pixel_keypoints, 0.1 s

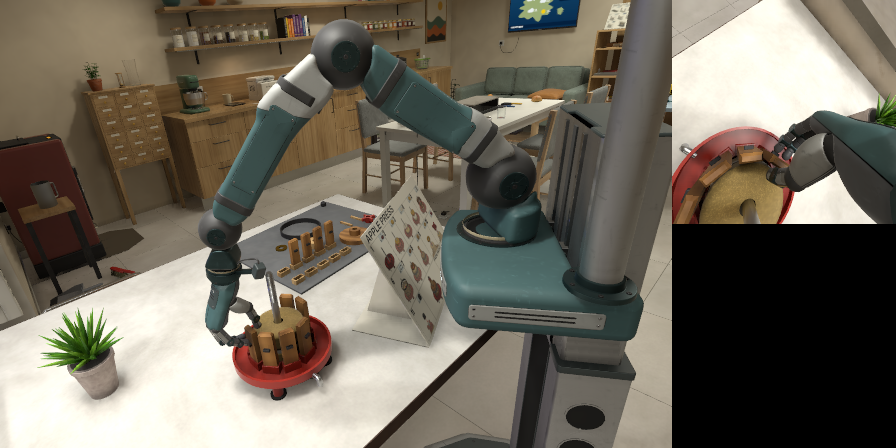R -178 218 814, 46 59 66, -66 72 -19, 23, tips 15 28 125, 24 66 125, 6 66 125. Base. Camera 656, -9 -90 -42

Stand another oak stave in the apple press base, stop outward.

R373613496421641498403669496t500496500i500503500m500503500 B500500500
